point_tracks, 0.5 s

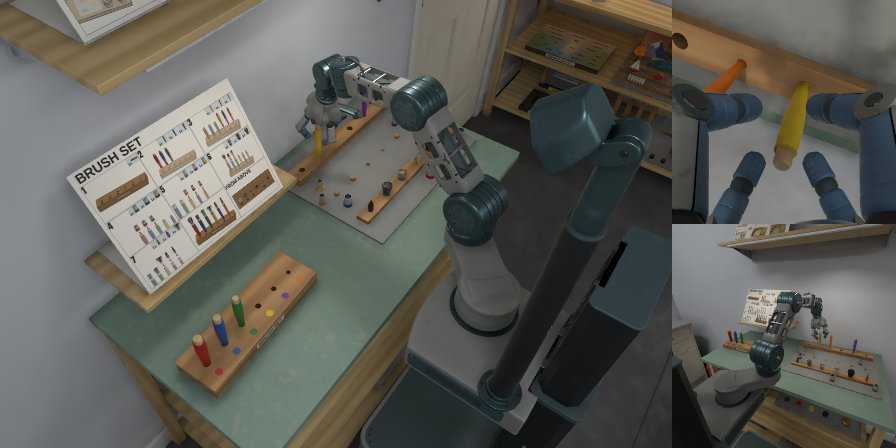R -47 -274 1619, -13 41 90, -91 32 -28, 56, tips 0 -37 158, 37 0 158, 0 37 158, -37 0 158. Base. Camera 1184, 0 -65 -76
0: (323.5, 104.5, 1.510)
1: (330.7, 125.6, 1.629)
2: (307.0, 132.8, 1.608)
3: (0.000, -0.037, 0.158)
4: (0.037, 0.000, 0.158)
5: (0.000, 0.037, 0.158)
6: (-0.037, 0.000, 0.158)
base: (0.000, 0.000, 0.000)

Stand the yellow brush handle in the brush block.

0: (323.6, 104.7, 1.510)
1: (328.2, 126.6, 1.627)
2: (309.7, 132.2, 1.611)
3: (0.000, -0.027, 0.159)
4: (0.038, 0.000, 0.158)
5: (0.000, 0.028, 0.157)
6: (-0.038, 0.000, 0.158)
